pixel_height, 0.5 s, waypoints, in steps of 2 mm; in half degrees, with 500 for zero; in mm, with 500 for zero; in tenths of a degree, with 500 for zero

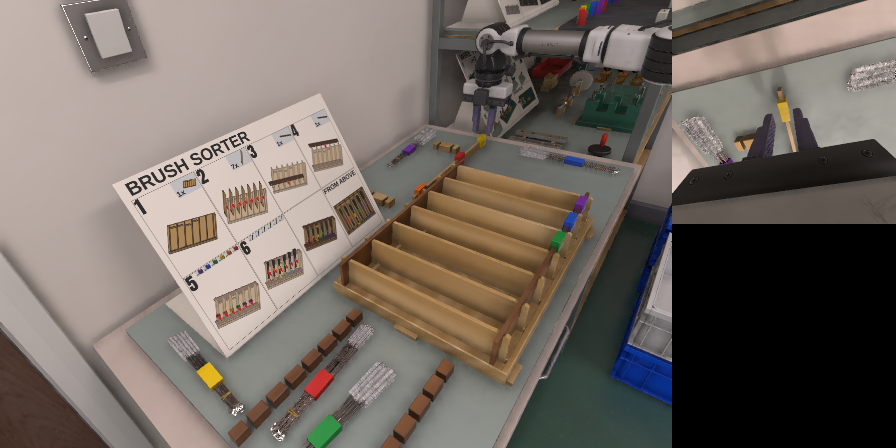R 356 439 1010, 0 100 0, 76 0 -65, 26. Base. Camera 1308, -6 58 81, 99 10 0

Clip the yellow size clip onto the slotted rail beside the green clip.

R480137420500500500500
